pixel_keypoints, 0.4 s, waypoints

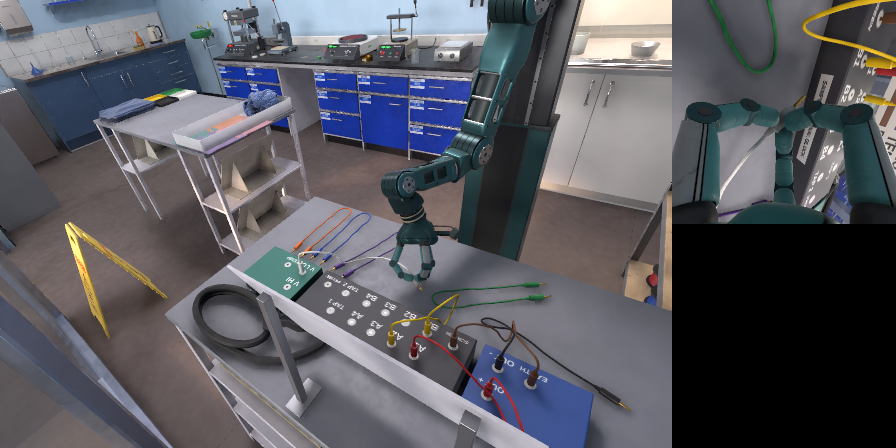R 197 142 831, -1 100 -5, -76 -4 -65, 9, tips 0 -14 137, 8 5 134, -13 7 137. Base. Camera 1503, -12 -79 -60

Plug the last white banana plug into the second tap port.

R579504514575575509568575523t500503498i499500500m504498497 B500500500
